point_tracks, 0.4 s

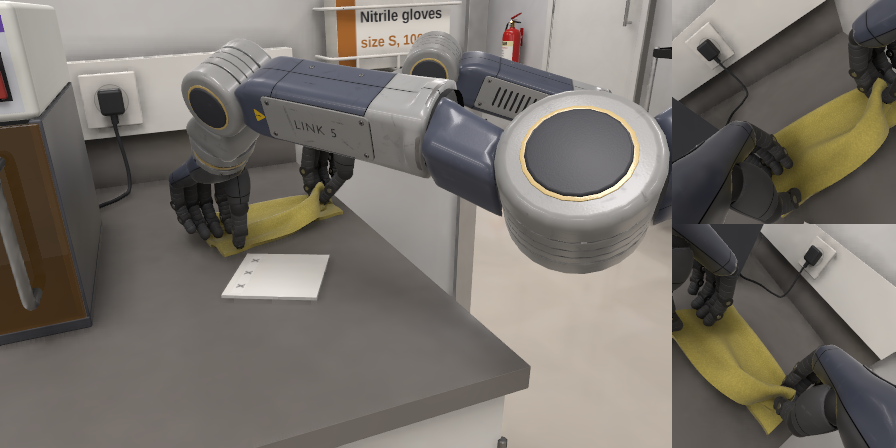R -17 -39 771, -14 89 43, -83 -35 43, 0, tips 16 46 121, 16 62 125, 3 54 123, -13 54 122, -27 55 109. L -131 9 677, 6 87 49, 56 38 -74, 23, tips 15 -28 125, 21 -66 126, 4 -66 125, -12 -67 121, -28 -69 109. Camera 277, -4 -93 -38
0: (335.2, 113.3, 0.719)
1: (328.9, 197.7, 0.767)
2: (317.3, 193.1, 0.775)
3: (0.016, 0.046, 0.121)
4: (0.016, 0.062, 0.125)
5: (0.003, 0.054, 0.123)
6: (-0.013, 0.054, 0.122)
7: (-0.027, 0.055, 0.109)
10: (213.7, 140.3, 0.618)
11: (237.6, 237.3, 0.661)
12: (223.2, 223.9, 0.693)
13: (0.015, -0.028, 0.125)
14: (0.021, -0.066, 0.126)
15: (0.004, -0.066, 0.125)
16: (-0.012, -0.067, 0.121)
17: (-0.028, -0.069, 0.109)

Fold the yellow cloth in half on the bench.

0: (334.9, 113.4, 0.719)
1: (328.7, 197.7, 0.767)
2: (317.1, 193.2, 0.775)
3: (0.021, 0.075, 0.103)
4: (0.019, 0.039, 0.116)
5: (0.004, 0.046, 0.120)
7: (-0.027, 0.056, 0.109)
10: (212.7, 142.9, 0.620)
11: (233.9, 236.5, 0.671)
12: (224.3, 227.2, 0.692)
13: (0.015, -0.034, 0.125)
14: (0.021, -0.058, 0.126)
15: (0.004, -0.060, 0.125)
16: (-0.012, -0.059, 0.121)
17: (-0.028, -0.061, 0.109)
